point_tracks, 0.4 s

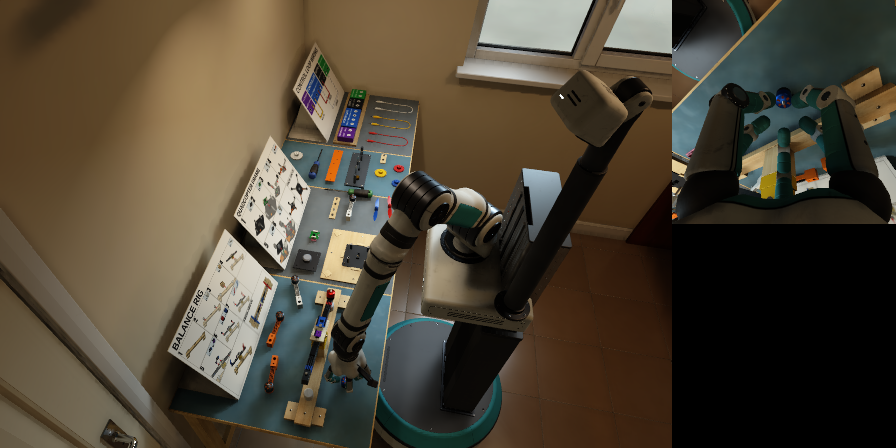R 31 440 1342, 0 65 76, -98 -15 13, 41, tips 0 -29 146, 27 -9 146, 16 23 146, -16 22 146, -25 -8 146. Base. Camera 1378, 1 -65 -76
0: (346.4, 356.0, 1.251)
1: (355.7, 375.8, 1.338)
2: (335.3, 371.8, 1.346)
3: (0.000, -0.029, 0.146)
4: (0.027, -0.009, 0.146)
5: (0.016, 0.023, 0.146)
6: (-0.016, 0.022, 0.146)
7: (-0.025, -0.008, 0.146)
base: (0.000, 0.000, 0.000)

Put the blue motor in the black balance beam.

0: (345.2, 360.7, 1.278)
1: (354.9, 380.0, 1.365)
2: (333.8, 375.8, 1.373)
3: (0.000, -0.030, 0.147)
4: (0.028, -0.010, 0.147)
5: (0.017, 0.024, 0.147)
6: (-0.018, 0.024, 0.147)
7: (-0.029, -0.009, 0.147)
